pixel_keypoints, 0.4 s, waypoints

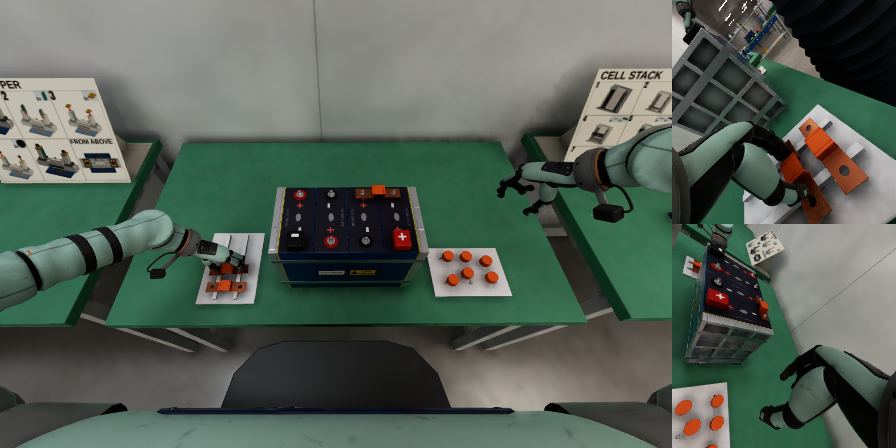R 344 -43 526, 0 54 84, -65 -64 41, 26, tips 13 13 104, 13 66 105, 5 37 62. L -286 115 721, 0 54 84, -100 6 -4, 43, tips 12 -12 104, 18 -67 106, 3 -67 105. Base. Head 0 54. Camera 703, 0 -54 -84

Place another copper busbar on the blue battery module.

R719395501689477498665453503t500499500i500500500m500500501 L374531503381564503400562503t500494500i500507500m500506500 B500500500
